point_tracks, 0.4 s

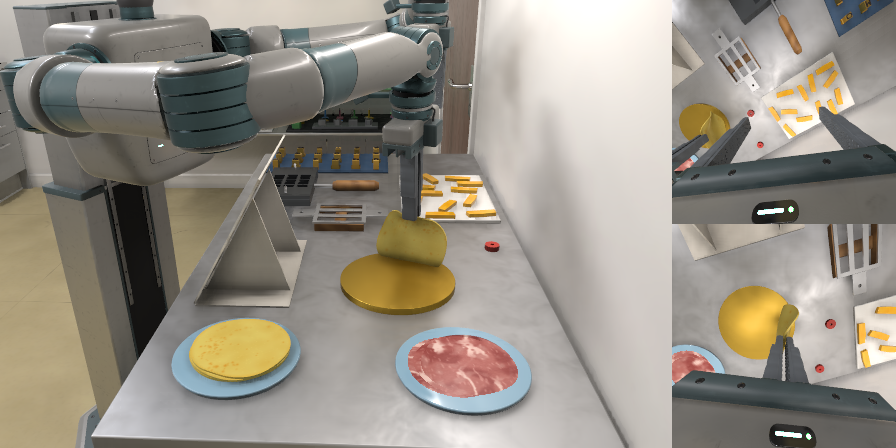R 127 -22 947, 6 88 46, 46 -44 77, 6. L 182 -233 1145, 2 91 41, 46 -37 81, 128. Camera 478, -2 -91 -41
0: (410.9, 141.7, 0.892)
1: (407.7, 213.0, 0.937)
2: (413.2, 206.5, 0.957)
10: (427.5, 46.5, 1.096)
11: (436.2, 101.0, 1.205)
12: (411.9, 116.0, 1.085)

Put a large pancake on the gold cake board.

0: (401.4, 164.2, 0.870)
1: (400.4, 234.0, 0.923)
2: (406.1, 226.1, 0.942)
10: (427.4, 46.6, 1.096)
11: (436.2, 101.0, 1.204)
12: (411.9, 116.1, 1.085)
